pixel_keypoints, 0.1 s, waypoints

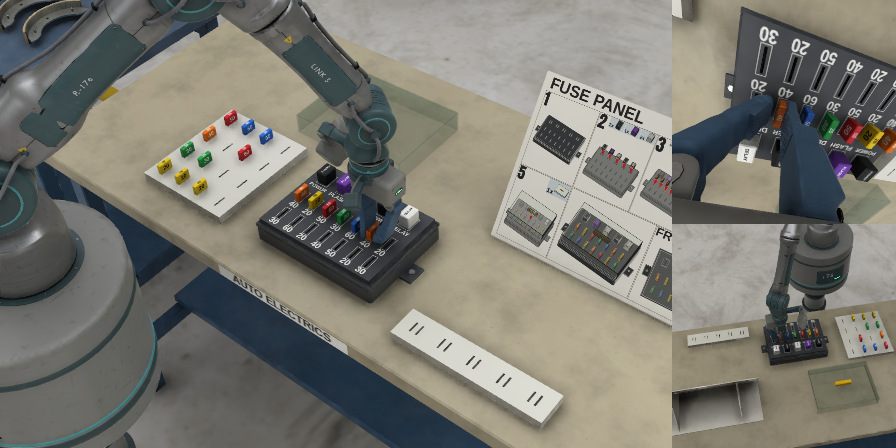R 59 9 1637, 4 70 72, -76 -45 48, 16. Base. Camera 1221, -8 -71 -70

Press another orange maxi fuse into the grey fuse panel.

R532419493542504494525490494 B501499500
